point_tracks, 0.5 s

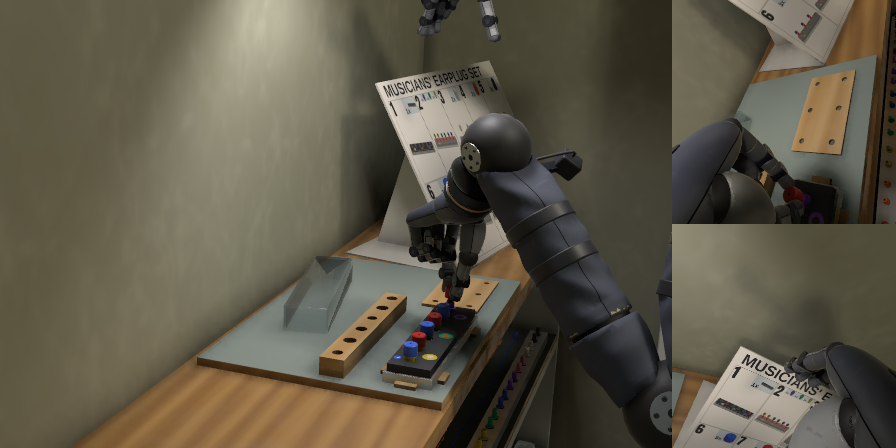R 171 -271 1384, -3 96 27, -74 -20 65, 96, tips 15 -12 123, 21 106 124, 4 106 125, -13 107 122, -28 104 102. L 138 73 1186, -4 95 31, 32 31 -89, 4, tips 15 -33 124, 16 -58 126, 7 -45 63, -10 -43 56, -22 -42 51. Camera 446, 3 -96 -27
0: (462.8, -59.8, 1.352)
1: (492.4, 32.5, 1.346)
2: (424.7, 26.6, 1.422)
3: (0.015, -0.012, 0.123)
4: (0.021, 0.106, 0.124)
5: (0.004, 0.106, 0.125)
6: (-0.013, 0.107, 0.122)
7: (-0.028, 0.104, 0.102)
10: (458.7, 187.8, 1.149)
11: (454.7, 287.6, 1.176)
12: (446.2, 280.3, 1.197)
13: (0.015, -0.033, 0.124)
14: (0.016, -0.058, 0.126)
15: (0.007, -0.045, 0.063)
16: (-0.010, -0.043, 0.056)
17: (-0.022, -0.042, 0.051)

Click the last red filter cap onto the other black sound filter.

0: (462.6, -59.7, 1.352)
1: (492.3, 32.6, 1.346)
2: (424.5, 26.6, 1.421)
10: (457.4, 191.0, 1.151)
11: (452.7, 290.0, 1.179)
12: (445.6, 283.8, 1.197)
13: (0.016, -0.042, 0.122)
14: (0.017, -0.051, 0.122)
15: (0.007, -0.045, 0.062)
17: (-0.021, -0.041, 0.051)
